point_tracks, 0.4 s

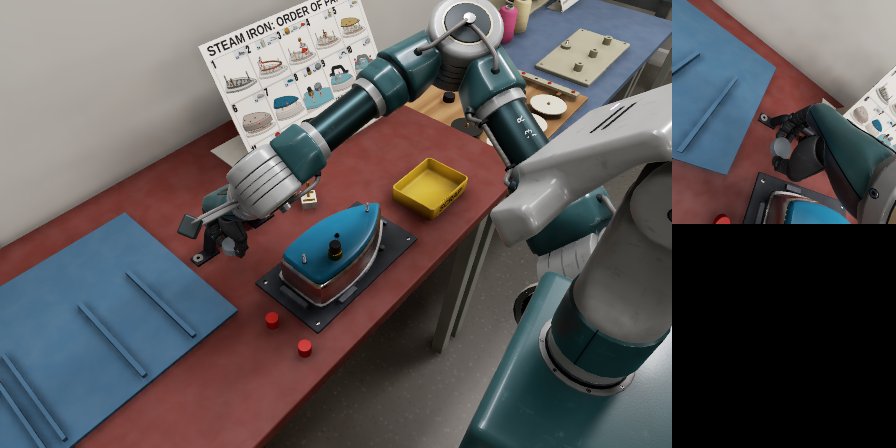R -169 32 814, 0 69 72, -67 -54 52, 25, tips 13 27 124, 23 66 125, 6 67 125, -10 43 56, -21 42 51. Base. Camera 707, 0 -69 -72
0: (217.5, 188.2, 0.727)
1: (238.1, 250.8, 0.802)
2: (222.7, 235.4, 0.825)
3: (0.013, 0.027, 0.124)
4: (0.023, 0.066, 0.125)
5: (0.006, 0.067, 0.125)
6: (-0.010, 0.043, 0.056)
7: (-0.021, 0.042, 0.051)
base: (0.000, 0.000, 0.000)

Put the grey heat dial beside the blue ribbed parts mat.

0: (211.0, 216.6, 0.765)
1: (228.5, 271.2, 0.845)
2: (218.7, 260.9, 0.860)
3: (0.015, 0.048, 0.117)
4: (0.022, 0.056, 0.122)
5: (0.005, 0.055, 0.121)
7: (-0.021, 0.041, 0.052)
